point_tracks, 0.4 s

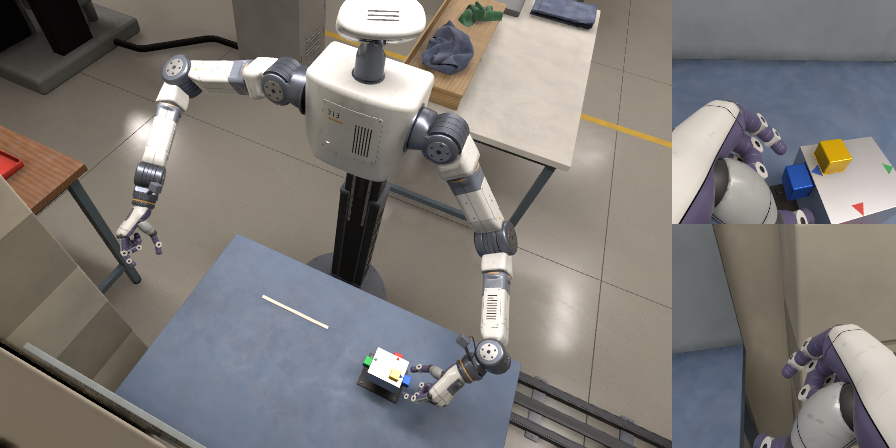R -527 89 1161, 31 91 29, -76 42 -50, 37, tips 14 11 124, 15 82 125, 6 43 74, -10 40 66, -21 39 60. L 195 414 1099, -70 13 70, 42 -73 54, 36, tips 15 -12 124, 15 -81 125, 7 -44 68, -10 -41 60, -22 -38 56. Base. Camera 1224, 6 -58 -81
0: (124.5, 215.7, 1.127)
1: (154.2, 250.7, 1.175)
2: (133.9, 260.1, 1.147)
3: (0.014, 0.011, 0.124)
4: (0.015, 0.082, 0.125)
5: (0.006, 0.043, 0.074)
6: (-0.010, 0.040, 0.066)
7: (-0.021, 0.039, 0.060)
10: (450.6, 388.4, 1.015)
11: (412.9, 371.6, 1.114)
12: (406.1, 391.6, 1.084)
13: (0.015, -0.012, 0.124)
14: (0.015, -0.081, 0.125)
15: (0.007, -0.044, 0.068)
16: (-0.010, -0.041, 0.060)
17: (-0.022, -0.038, 0.056)
base: (0.000, 0.000, 0.000)

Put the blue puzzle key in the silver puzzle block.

0: (124.5, 215.6, 1.127)
1: (154.3, 250.6, 1.175)
2: (133.9, 260.0, 1.147)
3: (0.015, 0.011, 0.124)
4: (0.015, 0.083, 0.125)
5: (0.006, 0.044, 0.074)
10: (469.0, 378.2, 0.974)
11: (428.3, 361.5, 1.074)
12: (421.5, 382.5, 1.043)
13: (0.016, -0.011, 0.124)
14: (0.015, -0.083, 0.126)
15: (0.006, -0.043, 0.074)
16: (-0.010, -0.042, 0.065)
17: (-0.021, -0.039, 0.059)
